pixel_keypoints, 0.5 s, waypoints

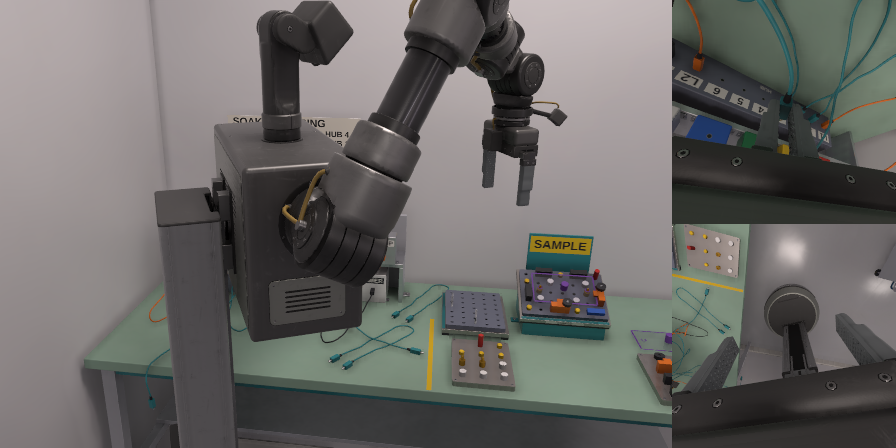R 309 -63 1154, 0 94 33, 29 32 -90, 110. L -188 115 1834, -8 73 68, -98 6 -19, 12. Base. Camera 883, 0 -94 -33

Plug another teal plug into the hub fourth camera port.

R672350500649434500686462500 L431536549433577550440577546 B500500500
